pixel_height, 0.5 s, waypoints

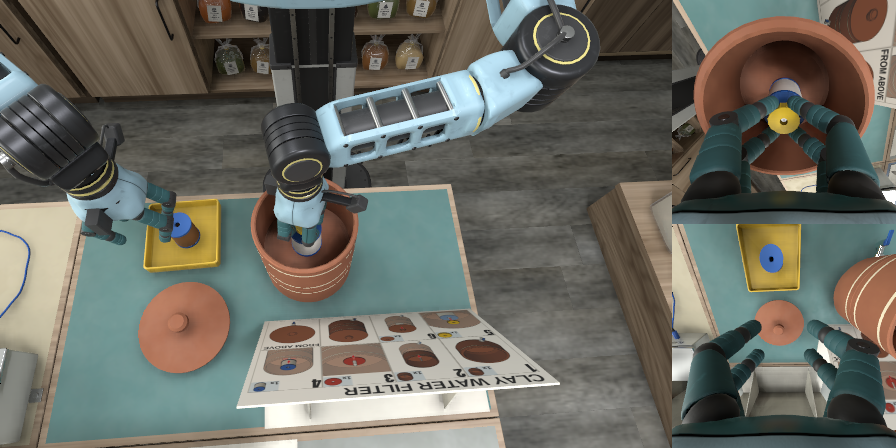R -266 538 228, 1 100 0, 100 -1 7, 46, tips 19 -31 131, 19 32 131, -19 32 131, -19 -31 131. L -33 589 257, 1 100 1, -25 1 -97, 8, tips 19 11 130, 19 -13 131, -19 -12 130, -19 12 131. Base. Camera 818, 3 92 40, 100 -3 0

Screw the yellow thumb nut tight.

R142224280500500500499t500499500i500500500m500500500r500500500 L304222229501638501492t499492497i500516493m500513494r500485493 B500500500
